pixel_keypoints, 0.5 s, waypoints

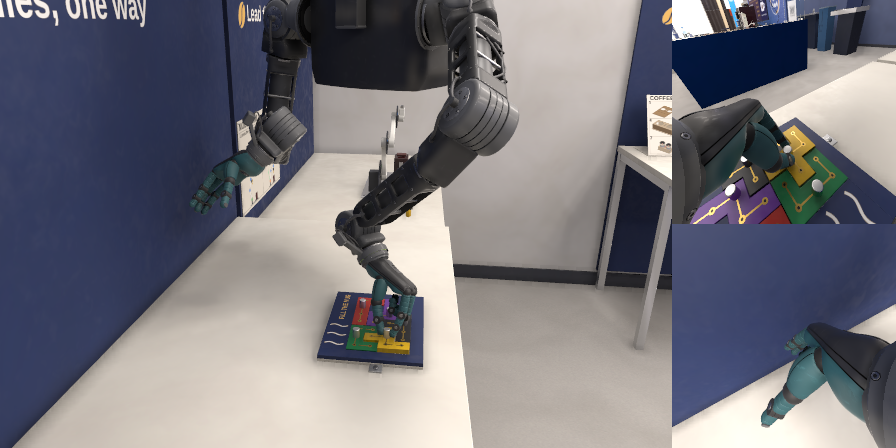R -266 -44 1155, -39 85 -36, -69 -1 73, 96, tips 15 -12 123, 21 106 124, 4 106 125, -13 107 122. L 102 204 1061, -15 99 -8, -89 -10 45, 3, tips 15 -32 125, 16 -56 126, 7 -44 65, -10 -43 57. Base. Camera 589, -1 -94 -34

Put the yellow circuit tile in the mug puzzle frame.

R399399500 L560555490547645495555648497t500493498i501508497m500500500r500500500 B500500500
